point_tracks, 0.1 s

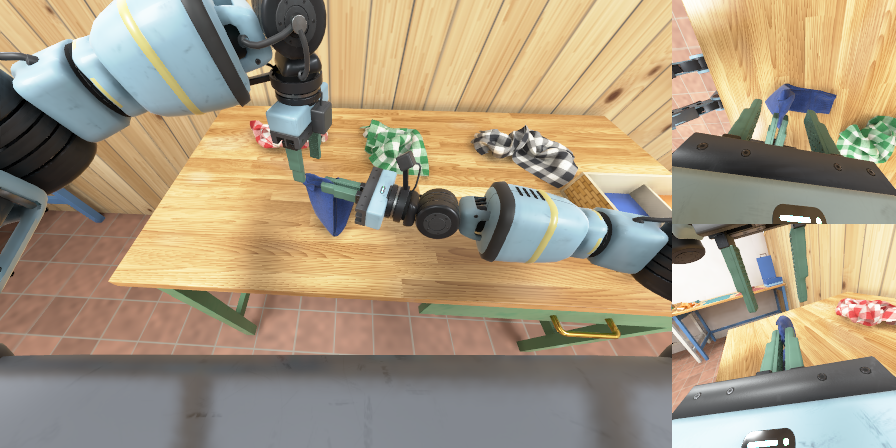R -14 -77 446, -93 -28 24, 37 -77 52, 5. L -53 -114 418, 0 58 82, 36 -76 54, 60. Base. Head 0 55. Camera 1251, 0 -57 -82
0: (387.2, 199.6, 0.418)
1: (325.4, 188.6, 0.440)
2: (330.2, 179.9, 0.453)
10: (297.9, 95.1, 0.320)
11: (315.3, 149.5, 0.439)
12: (296.9, 176.1, 0.396)
base: (0.000, 0.000, 0.000)
head: (0.001, 0.960)

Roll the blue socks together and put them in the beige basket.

0: (387.0, 199.8, 0.418)
1: (325.6, 188.4, 0.441)
2: (329.8, 180.8, 0.452)
10: (289.4, 82.7, 0.309)
11: (310.7, 140.5, 0.432)
12: (288.7, 170.3, 0.383)
